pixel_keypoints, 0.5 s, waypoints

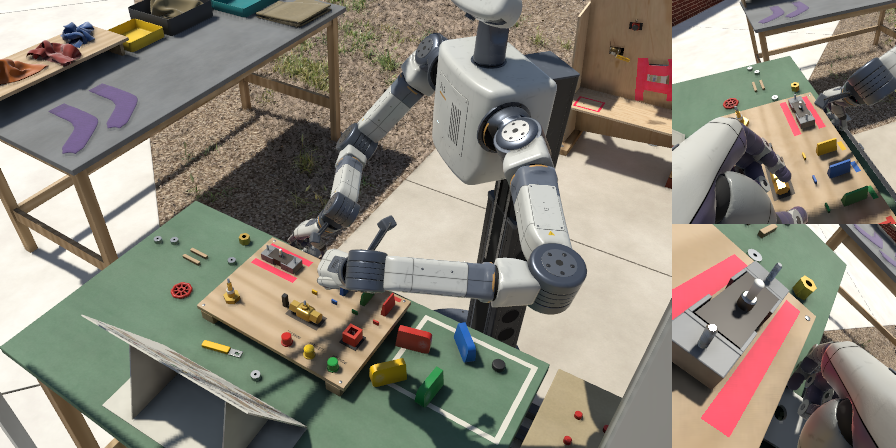R -75 90 1689, 4 76 65, -86 -31 41, 40, tips 14 8 116, 15 82 114, 6 44 75, -10 40 66, -21 40 59. L 32 107 1273, 30 38 87, 83 35 -44, 14, tips 15 -26 125, 15 -67 126, 7 -43 74, -10 -40 66, -21 -39 59. Base. Camera 2013, -3 -76 -65

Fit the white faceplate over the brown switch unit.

R469500503478553505464544502t502510492i501494494m500500499r500500499l499500500 L495547501519579501507571499t500500500i500500500m499500500r500500500l500500500 B500500500
